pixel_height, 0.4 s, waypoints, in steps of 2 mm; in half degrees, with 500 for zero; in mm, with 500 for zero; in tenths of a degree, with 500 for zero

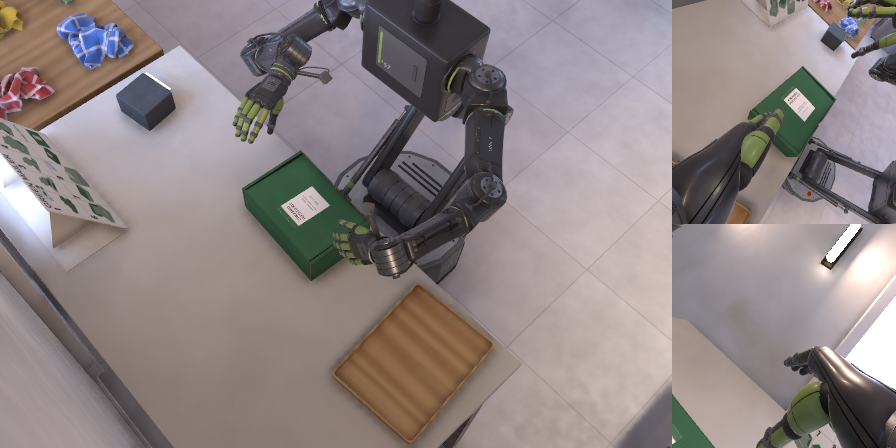R -166 1433 1077, -30 77 -57, -36 -64 -68, 96, tips 15 -12 123, 21 105 125, 4 107 125, -13 107 122, -28 105 102. L 109 1467 842, 40 54 74, 83 -55 -5, 30, tips 55 -104 75, 27 -144 97, 4 -153 102, -17 -145 97, -40 -122 85. Base. Camera 2506, 1 87 50, 100 -1 0

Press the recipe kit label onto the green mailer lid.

done
